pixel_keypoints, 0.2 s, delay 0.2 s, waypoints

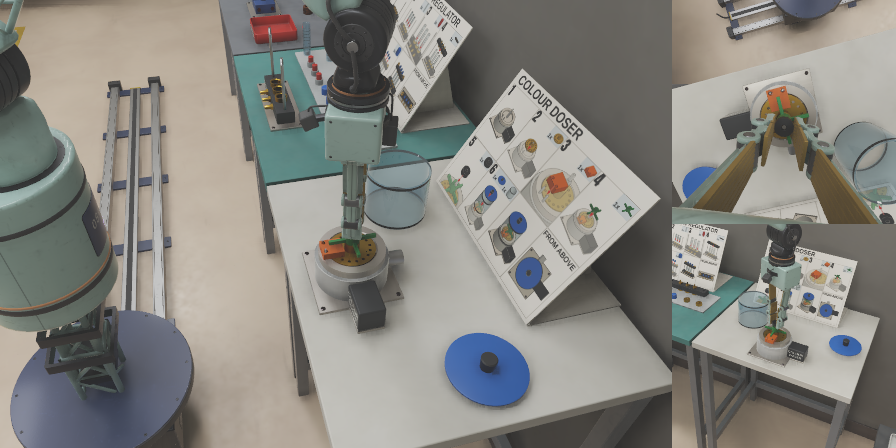R 30 -8 953, -1 73 68, 14 -67 73, 28. Base. Camera 786, 1 -73 -68

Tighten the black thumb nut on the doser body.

R518408500514496512519487488 B500501500
